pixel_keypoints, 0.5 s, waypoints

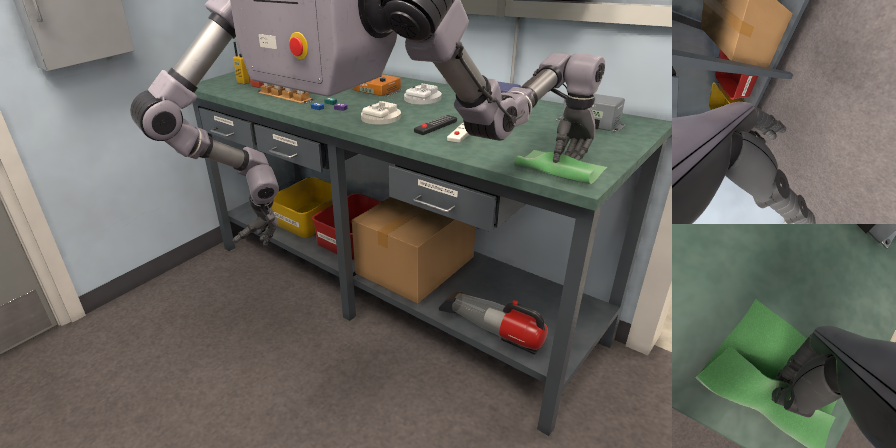R 567 -166 1333, -39 92 1, 58 24 78, 0, tips 15 37 124, 21 49 125, 5 49 125, -11 47 122, -28 49 110. L -246 44 1515, -62 69 37, -55 -5 -83, 96, tips 15 12 123, 26 -105 124, 5 -106 125, -16 -106 122, -40 -102 103. Base. Camera 1486, -8 -86 -51

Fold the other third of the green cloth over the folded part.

R738338503719400503721404503t501511496i499493497m500498499r500500500l501500500 L439478500 B500501500
